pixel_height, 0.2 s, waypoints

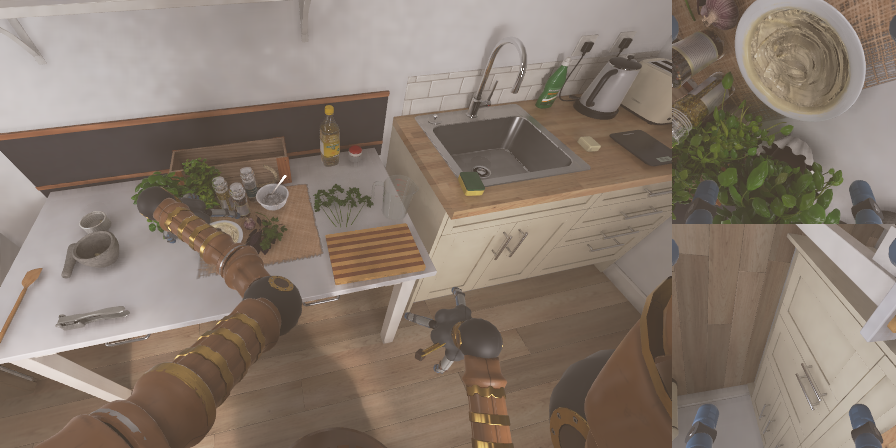R 313 863 348, 12 89 44, 30 -45 84, 195, tips 0 -110 179, 109 0 179, 0 109 179, -109 0 179. L -432 789 658, -1 88 47, 37 44 -82, 195, tips 0 110 179, 110 0 179, 0 -110 179, -110 0 179. Camera 936, 0 76 65, 100 0 0

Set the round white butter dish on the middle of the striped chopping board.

R445330056t500500500i500500500m500500500r500500500 L203227146500500500500
